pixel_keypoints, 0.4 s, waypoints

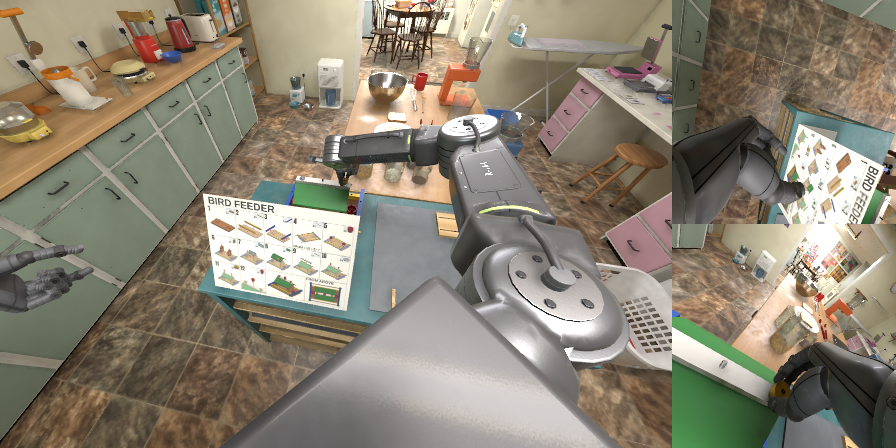R 26 -151 771, 0 61 79, 38 -73 57, 17, tips 13 24 105, 20 52 105, 5 55 105, -8 35 47, -18 35 43. L -424 62 369, 60 -30 74, 32 -76 -57, 25, tips 13 -13 105, 13 -66 106, 6 -37 62, -8 -34 56, -18 -33 50. Base. Head -35 52. Camera 686, 0 -61 -79

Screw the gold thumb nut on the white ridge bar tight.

R508388500506437504507430496t500503500i500500500m499498500r500501499l501499501 L122615500240542504248566496t500500500i500500500m500500500r500500499l500500500 B500500500 E501500
